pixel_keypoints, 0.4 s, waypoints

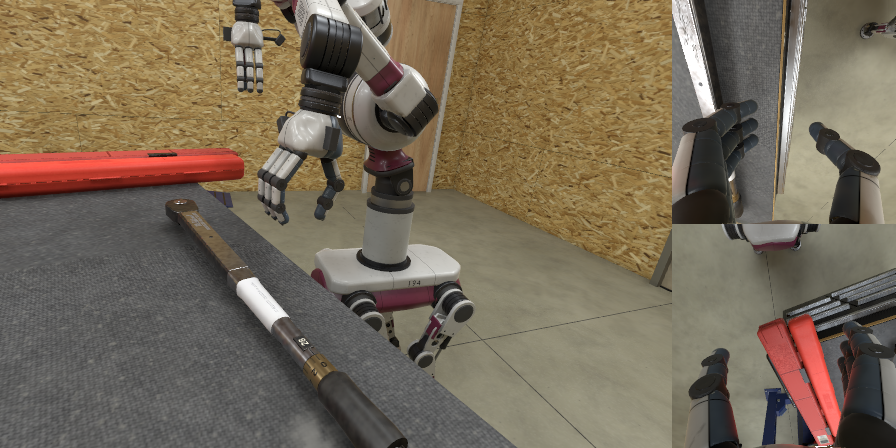R -233 -364 996, -8 94 34, 31 35 -88, 126, tips 0 -75 145, 23 74 147, 0 74 147, -23 74 147. L -56 -23 584, -21 94 27, 80 1 60, 59, tips 0 39 145, 23 -38 147, 0 -38 147, -23 -38 147. Camera 447, 8 -94 -34

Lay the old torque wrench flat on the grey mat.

R411217500 L367339353401468386339479378t500500500i500500500m500499500r500500500
